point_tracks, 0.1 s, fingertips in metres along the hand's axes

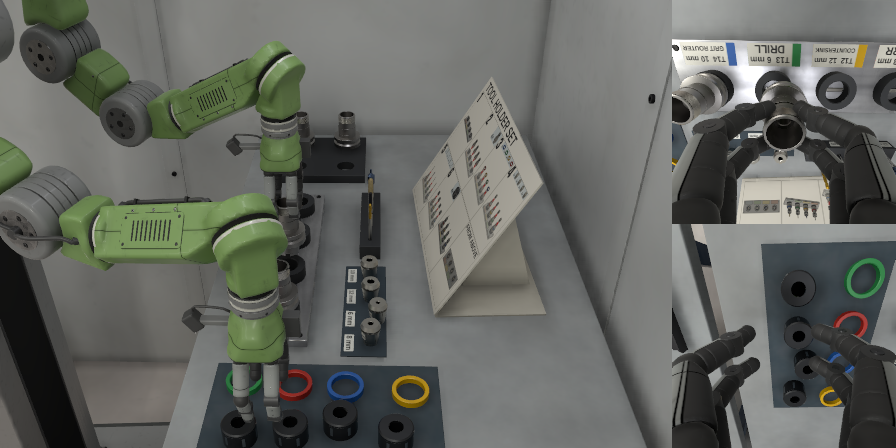R -92 219 923, 3 83 55, 4 -56 83, 52, tips 18 -34 147, 18 34 147, -18 34 147, -18 -34 147. L -88 -28 1240, 3 83 56, 6 -56 83, 15, tips 19 15 145, 18 -16 145, -18 -15 145, -18 15 146. Base. Camera 812, -3 -83 -55
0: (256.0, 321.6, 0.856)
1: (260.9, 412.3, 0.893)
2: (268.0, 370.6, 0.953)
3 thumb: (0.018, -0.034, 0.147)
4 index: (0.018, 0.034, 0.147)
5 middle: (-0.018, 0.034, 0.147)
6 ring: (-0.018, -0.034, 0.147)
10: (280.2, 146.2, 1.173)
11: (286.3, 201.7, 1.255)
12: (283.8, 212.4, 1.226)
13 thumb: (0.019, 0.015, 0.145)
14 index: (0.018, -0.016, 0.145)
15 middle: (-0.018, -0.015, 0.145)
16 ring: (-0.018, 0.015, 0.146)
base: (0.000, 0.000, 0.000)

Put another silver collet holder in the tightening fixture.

0: (255.7, 321.7, 0.856)
1: (260.7, 412.4, 0.893)
2: (267.7, 370.6, 0.953)
3 thumb: (0.018, -0.035, 0.146)
10: (277.3, 153.2, 1.162)
11: (283.0, 211.4, 1.236)
12: (281.5, 217.7, 1.220)
13 thumb: (0.018, 0.000, 0.138)
14 index: (0.019, 0.006, 0.135)
15 middle: (-0.017, 0.007, 0.135)
16 ring: (-0.017, -0.008, 0.134)
